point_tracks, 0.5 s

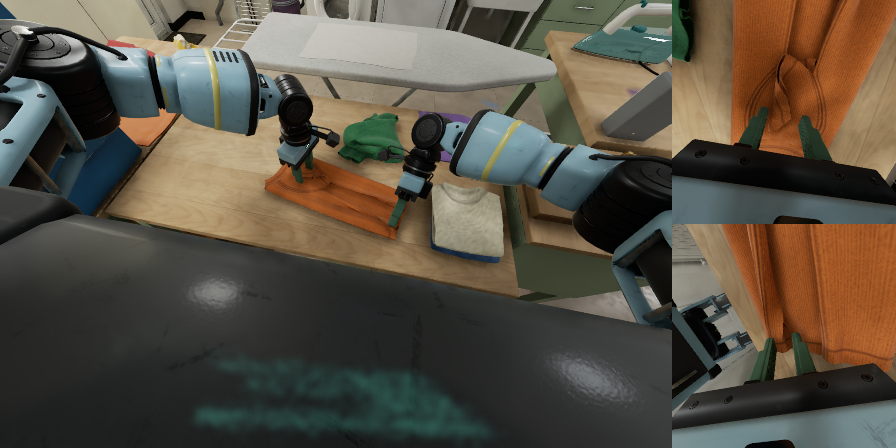R 146 -12 560, -28 84 46, 36 -35 87, 23. L -88 -145 622, 0 45 89, -45 79 -40, 44. Base. Head 11 63. Camera 1320, 0 -46 -89
0: (414.3, 172.7, 0.506)
1: (392.0, 221.1, 0.542)
2: (394.3, 215.3, 0.579)
10: (296.8, 136.4, 0.515)
11: (297.3, 179.1, 0.609)
12: (309.0, 162.9, 0.635)
base: (0.000, 0.000, 0.000)
head: (0.201, 1.098)

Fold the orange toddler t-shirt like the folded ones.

0: (412.0, 179.5, 0.477)
1: (390.5, 225.3, 0.543)
2: (394.7, 215.5, 0.574)
10: (297.4, 137.7, 0.516)
11: (297.7, 180.1, 0.610)
12: (309.5, 163.9, 0.636)
head: (0.203, 1.098)
